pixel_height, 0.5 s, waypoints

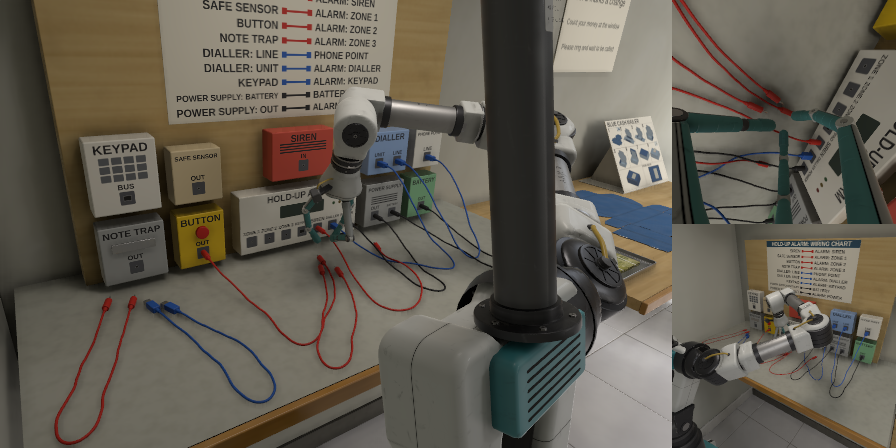R 1 424 919, -14 94 32, -37 -35 86, 26, tips 0 -19 167, 17 10 199, -18 10 200. Base. Camera 495, 2 39 92, 100 -5 0

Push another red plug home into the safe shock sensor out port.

R326244075500522500501t500500500i500501501m500500500 B500500500
